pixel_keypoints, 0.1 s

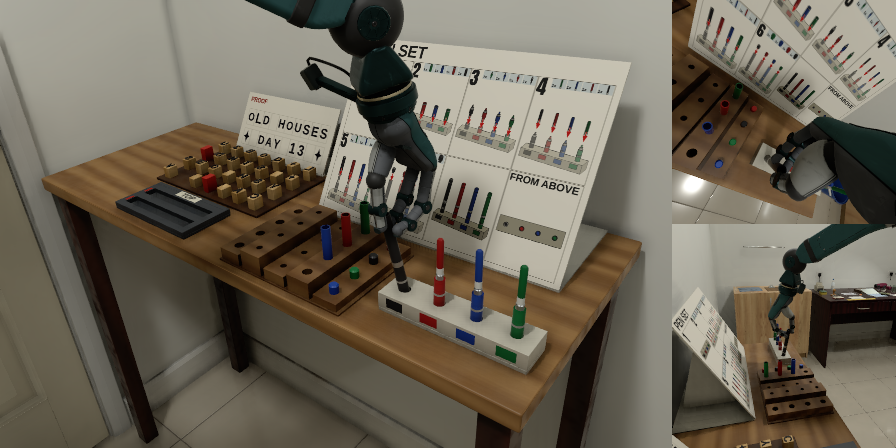R 62 -1 677, -23 96 17, 79 8 61, 7, tips 13 34 123, 25 57 125, 5 56 124. Camera 1257, -7 -87 -48

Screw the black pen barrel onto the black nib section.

R578356496543502504556505497t504512496i498493497m500496499
